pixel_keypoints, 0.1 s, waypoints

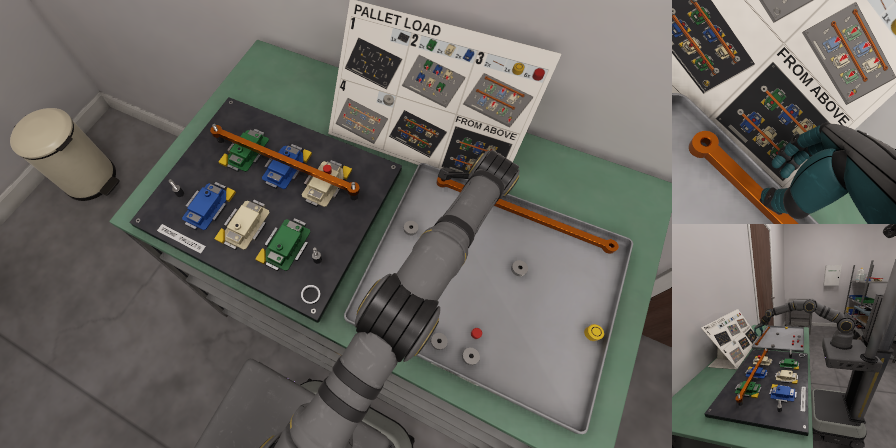R 306 -88 927, 6 44 90, 47 -80 36, 22, tips 13 22 104, 20 57 105, 5 56 105. Base. Camera 869, -7 -44 -90

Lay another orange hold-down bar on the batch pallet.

R665389501646448502652429499t500500500i500499500m500499500 B500499500
